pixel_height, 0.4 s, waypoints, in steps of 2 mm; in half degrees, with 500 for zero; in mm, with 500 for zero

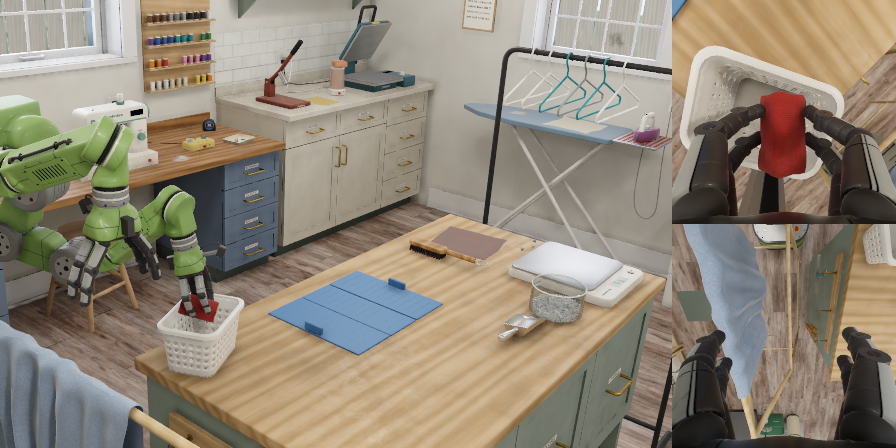R -359 609 1242, -1 100 0, 64 0 77, 126, tips 18 -74 147, 18 74 147, -18 74 147, -18 -74 147. L -280 865 1660, 24 97 -4, 4 -5 -100, 41, tips 18 29 147, 18 -29 147, -18 -31 147, -18 30 147. Camera 1924, 2 36 93, 100 -5 0

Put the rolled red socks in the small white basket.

R115282657 L200305527500500501497t500498500i500502500m500503499r500497500
